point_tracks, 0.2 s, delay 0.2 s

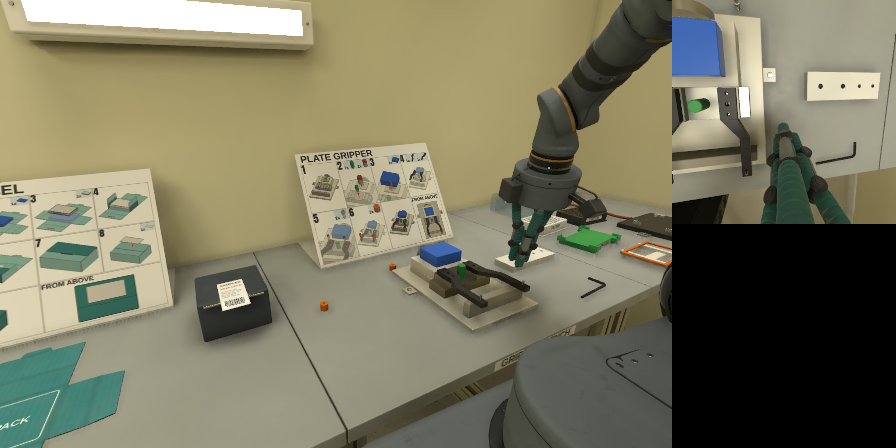R 378 68 658, 6 84 54, 36 -52 77, 8. Base. Camera 1222, -4 -94 -34
0: (534.4, 205.5, 0.594)
1: (518.9, 260.3, 0.648)
2: (517.8, 252.0, 0.669)
base: (0.000, 0.000, 0.000)

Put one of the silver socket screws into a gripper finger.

0: (504.5, 194.7, 0.598)
1: (492.9, 248.7, 0.655)
2: (485.6, 243.4, 0.671)
